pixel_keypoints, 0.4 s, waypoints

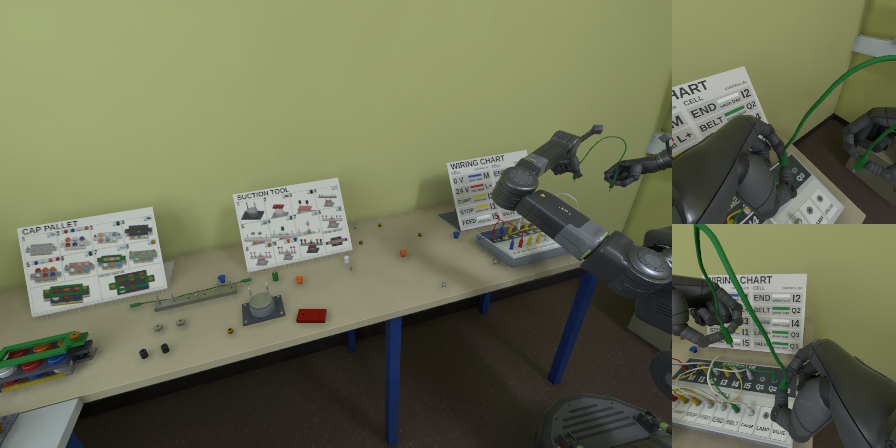R 985 -139 1179, -58 77 28, -16 -45 88, 2, tips 18 34 107, 19 56 108, 6 45 63, -10 43 56, -22 42 50. L 871 -175 1194, 63 71 32, -10 48 -87, 2, tips 17 -34 107, 20 -56 109, 7 -45 63, -10 -43 56, -22 -42 51. Base. Camera 1496, -6 -89 -46

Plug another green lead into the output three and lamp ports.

R810399528784439532782437524t499503499i501494496m500500500r500500500l500500500 L724397569737436565737434556t501497499i501507496m500500500r500500500l500500501 B500500500
